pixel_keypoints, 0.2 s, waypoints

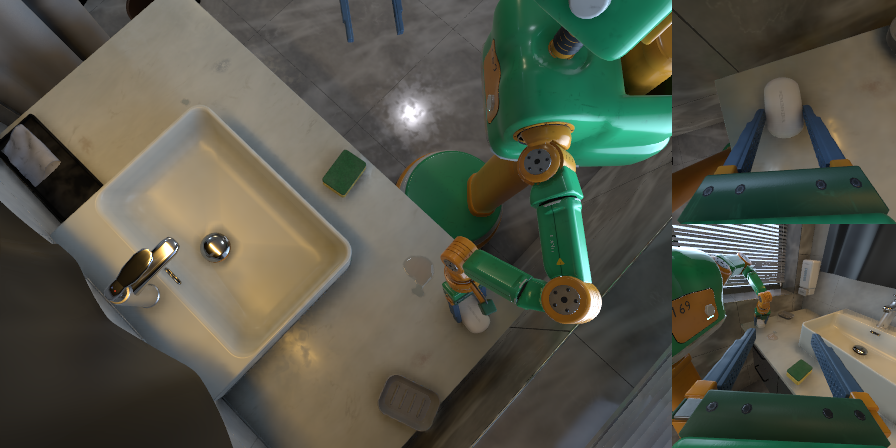R 71 -353 885, 15 99 -1, -99 15 0, 80. L 292 186 1061, 29 56 77, -83 55 -9, 54. Camera 1109, -1 -19 -98

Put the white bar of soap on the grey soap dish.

R527127500564204500511217500 L627588480620640482644615482
